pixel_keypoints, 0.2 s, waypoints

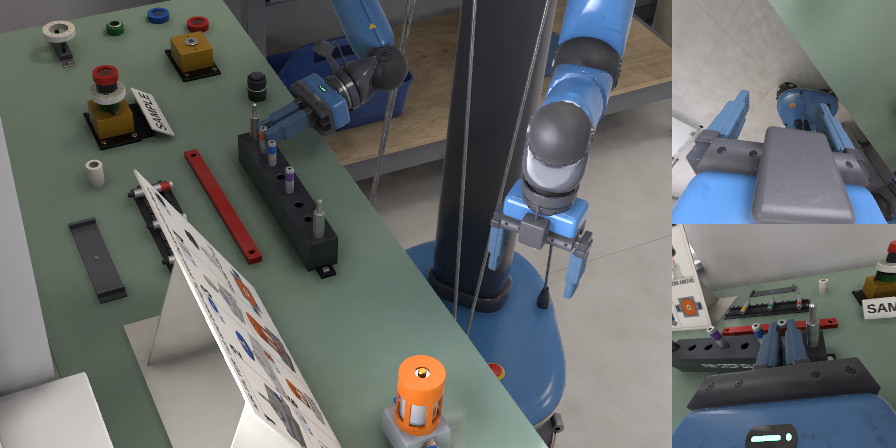R -106 -144 1760, -83 49 -27, -53 -56 63, 11. L 258 61 1463, -2 76 66, -87 -33 35, 94. Base. Camera 1980, 2 -76 -65

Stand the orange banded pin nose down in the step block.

R495312501435370503429360499 L709463500 B500500500
